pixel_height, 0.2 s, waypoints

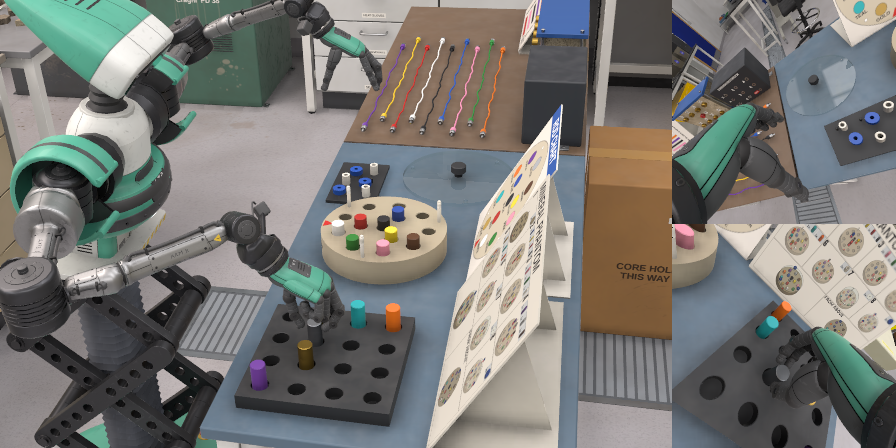R -89 977 1305, 0 100 0, 100 0 -7, 28, tips 15 25 124, 24 69 125, 6 68 125, -10 40 66, -21 39 59. L -11 858 2028, 0 100 0, -100 0 7, 96, tips 15 12 123, 21 -106 124, 4 -106 125, -13 -107 122, -28 -104 102. Base. Camera 1039, -3 52 86, 100 5 0

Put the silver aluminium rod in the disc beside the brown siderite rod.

R312322059500500500492t500504500i500493500m500495500r500500500l501500499 L350084182 B500500500
